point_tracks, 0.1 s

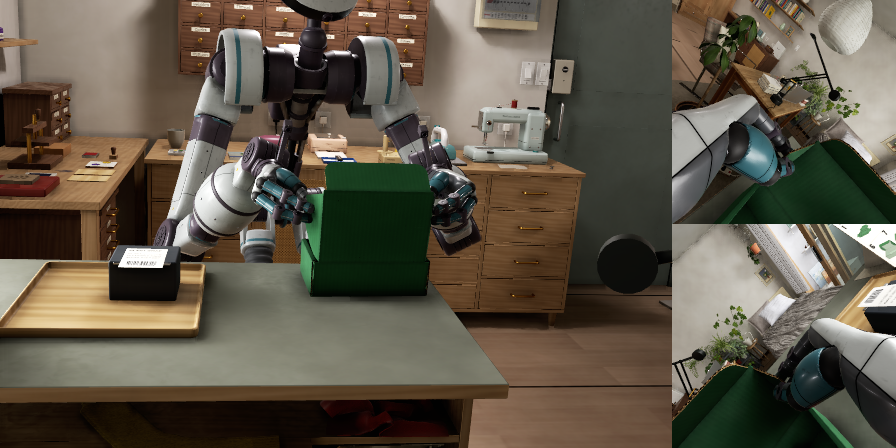R -54 -29 1470, 75 47 -47, -61 21 -76, 0, tips 22 46 153, 29 66 155, 6 65 154. L 193 -25 1515, -53 46 -71, -85 -22 49, 0, tips 23 -47 153, 31 -68 156, 6 -66 154. Base. Camera 1361, 6 -97 -24
0: (262.9, 179.7, 1.526)
1: (310.3, 206.7, 1.477)
2: (303.6, 208.7, 1.462)
3: (0.022, 0.046, 0.153)
4: (0.029, 0.066, 0.155)
5: (0.006, 0.065, 0.154)
10: (458.2, 184.2, 1.601)
11: (428.2, 209.0, 1.520)
12: (437.5, 211.1, 1.510)
13: (0.023, -0.047, 0.153)
14: (0.031, -0.068, 0.156)
15: (0.006, -0.066, 0.154)
base: (0.000, 0.000, 0.000)

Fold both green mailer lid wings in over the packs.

0: (266.9, 180.3, 1.525)
1: (313.4, 207.9, 1.474)
2: (306.3, 209.8, 1.459)
3: (0.023, 0.060, 0.148)
4: (0.029, 0.053, 0.151)
5: (0.006, 0.062, 0.152)
10: (454.4, 185.0, 1.595)
11: (424.6, 210.2, 1.514)
12: (434.0, 212.3, 1.504)
13: (0.023, -0.063, 0.148)
14: (0.030, -0.054, 0.151)
15: (0.006, -0.063, 0.152)
